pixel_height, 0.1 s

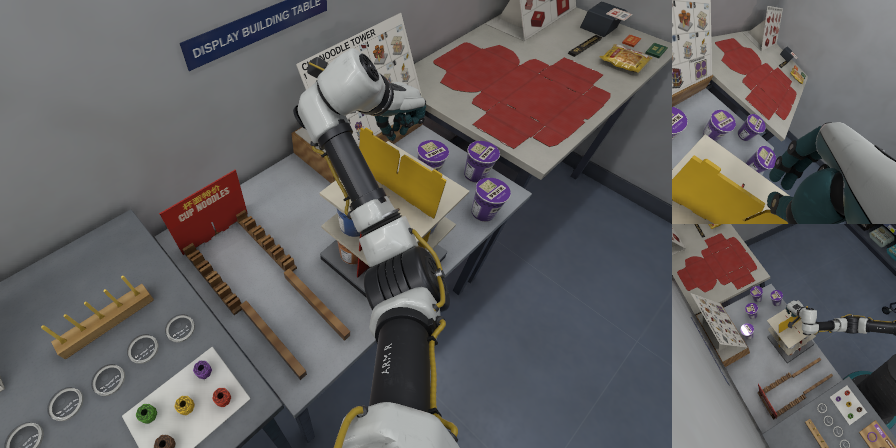R 114 526 619, 17 98 7, 68 -17 71, 8, tips 15 35 124, 24 58 125, 6 58 125, -10 41 66, -22 40 58. Base. Camera 975, 0 80 60, 100 0 0

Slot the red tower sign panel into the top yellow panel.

R394130450500500500499t500500500i500500500m501500500r500499500l501500501 B498496507
